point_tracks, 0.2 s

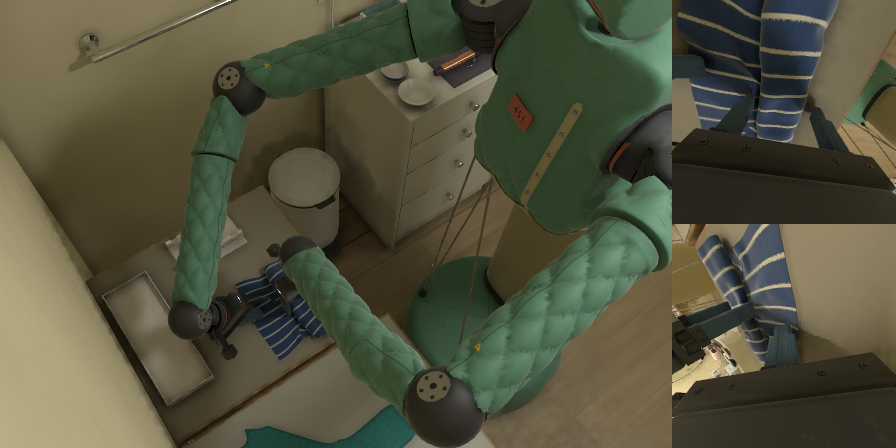R -183 209 1524, 56 8 83, -62 70 35, 0. L -76 177 1540, 0 53 85, 83 -47 29, 78. Base. Camera 2224, 0 -53 -85
0: (219.1, 315.6, 1.425)
1: (258.1, 310.7, 1.521)
2: (253.1, 316.3, 1.528)
10: (300.3, 275.0, 1.438)
11: (320.2, 288.4, 1.554)
12: (284.5, 309.4, 1.526)
base: (0.000, 0.000, 0.000)

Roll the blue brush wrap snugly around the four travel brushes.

0: (219.5, 315.7, 1.427)
1: (258.9, 310.2, 1.522)
2: (252.8, 317.2, 1.530)
10: (300.2, 275.6, 1.441)
11: (320.0, 288.9, 1.558)
12: (284.4, 309.9, 1.529)
